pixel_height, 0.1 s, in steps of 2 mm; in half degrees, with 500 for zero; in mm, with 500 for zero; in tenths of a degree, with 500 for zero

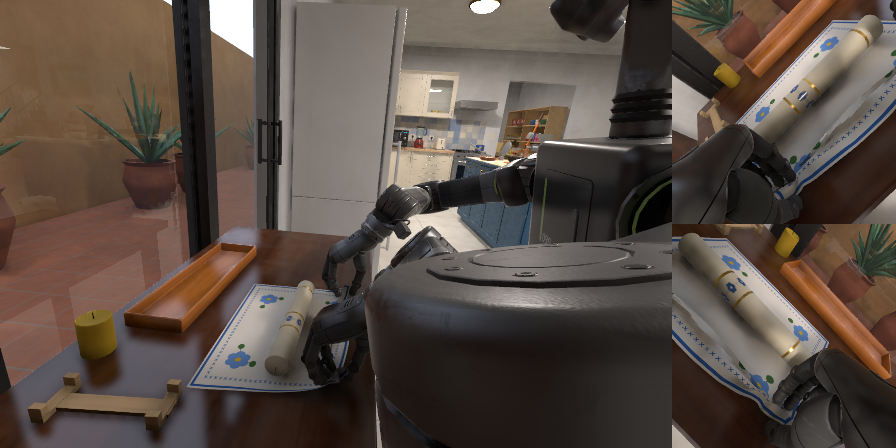R 40 343 643, 0 100 0, -99 0 -13, 18, tips 16 29 125, 21 61 126, 4 62 125, -13 62 122, -28 64 109. L 25 342 397, 0 100 0, 96 0 -28, 15, tips 15 -30 125, 21 -58 126, 4 -62 125, -12 -62 122, -28 -63 109. Base. Camera 1145, 2 28 96, 100 -6 0

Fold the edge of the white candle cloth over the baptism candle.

R342284406500500500491t499505500i500494500m500495500r500495500l500495500 L336361407500500500490t500494499i500507499m500505500r500505500l500505500 B500500500
